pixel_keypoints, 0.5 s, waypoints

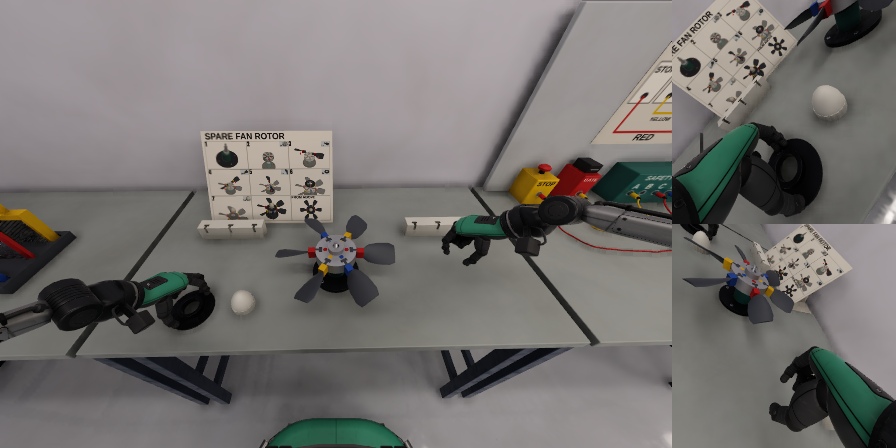R 299 78 554, 0 73 68, -71 -48 52, 20, tips 15 23 124, 16 71 126, 6 44 74, -10 40 66, -21 39 60. L -357 200 546, 0 73 69, -34 65 -68, 75, tips 15 -2 124, 24 -92 125, 6 -92 125, -10 -41 65, -22 -39 59. Base. Head 0 39. Camera 538, 0 -73 -68

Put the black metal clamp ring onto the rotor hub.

R640491500t500500499i500500499m500500500r500500500l500500500 L328580501341643512366600490t500490500i500509500m500509500r500500499l500500500 B500500500
